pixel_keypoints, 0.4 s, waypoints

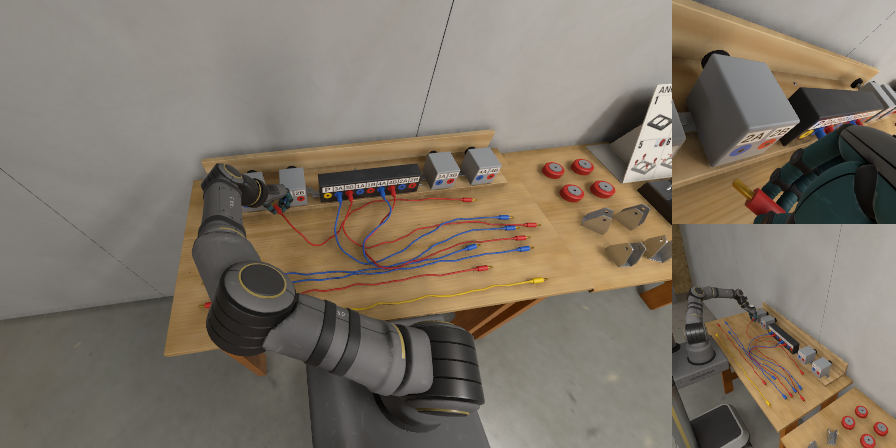R -153 -41 778, -4 53 85, 80 -49 34, 9, tips 12 27 105, 20 48 106, 5 49 105. Base. Head -9 55. Camera 1552, 0 -58 -82

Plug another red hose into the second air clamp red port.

R459433544460476543467475533t502518494i498490496m500492496 B500500500 E500500
